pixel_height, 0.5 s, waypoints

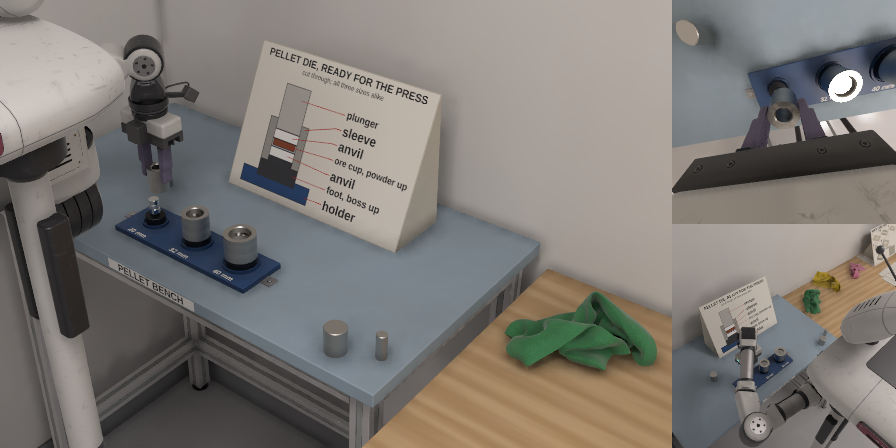R -327 867 1537, 0 100 1, 79 0 -61, 38. Base. Camera 992, 0 54 84, 100 0 0

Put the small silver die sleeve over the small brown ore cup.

R150174117500500501490 B500500500
